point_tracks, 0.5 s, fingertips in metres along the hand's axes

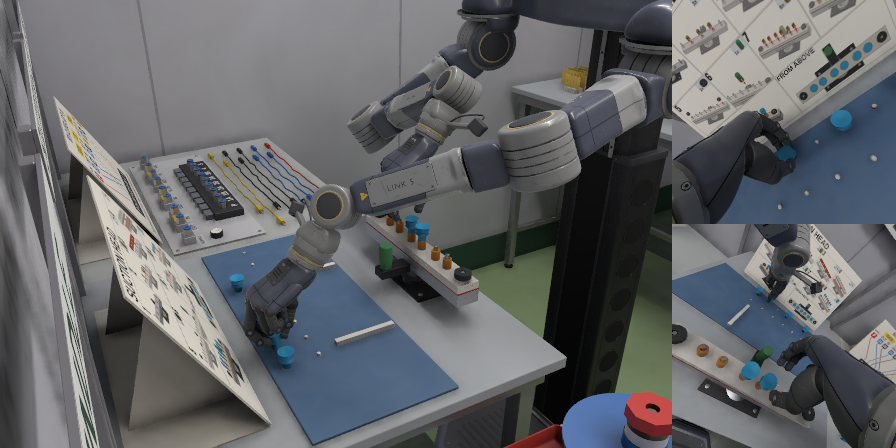R 131 -28 1141, 3 89 45, -90 22 -38, 39, tips 15 20 125, 24 73 126, 6 74 126, -10 41 61, -22 40 56. L -100 179 987, 3 89 45, 90 -22 37, 15, tips 15 -32 124, 24 -62 125, 6 -62 125, -10 -43 56, -22 -42 51. Base. Camera 625, -3 -89 -45
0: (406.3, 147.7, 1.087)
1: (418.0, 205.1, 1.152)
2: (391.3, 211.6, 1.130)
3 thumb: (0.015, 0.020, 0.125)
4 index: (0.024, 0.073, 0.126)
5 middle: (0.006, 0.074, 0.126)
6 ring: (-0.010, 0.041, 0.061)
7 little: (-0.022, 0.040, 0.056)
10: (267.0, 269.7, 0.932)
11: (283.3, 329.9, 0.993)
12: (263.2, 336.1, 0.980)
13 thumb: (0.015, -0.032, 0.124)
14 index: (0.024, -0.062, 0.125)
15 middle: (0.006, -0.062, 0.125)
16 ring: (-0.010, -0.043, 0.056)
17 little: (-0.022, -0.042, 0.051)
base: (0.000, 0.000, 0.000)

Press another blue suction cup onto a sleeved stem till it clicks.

0: (347.4, 138.8, 1.136)
1: (362.0, 194.3, 1.201)
2: (335.3, 200.4, 1.179)
4 index: (0.023, 0.074, 0.126)
5 middle: (0.007, 0.074, 0.126)
6 ring: (-0.010, 0.041, 0.064)
7 little: (-0.022, 0.040, 0.058)
10: (308.1, 226.3, 0.939)
11: (317.7, 290.0, 0.997)
12: (306.5, 293.2, 0.989)
13 thumb: (0.016, -0.042, 0.122)
14 index: (0.022, -0.058, 0.124)
15 middle: (0.006, -0.057, 0.123)
17 little: (-0.021, -0.041, 0.052)
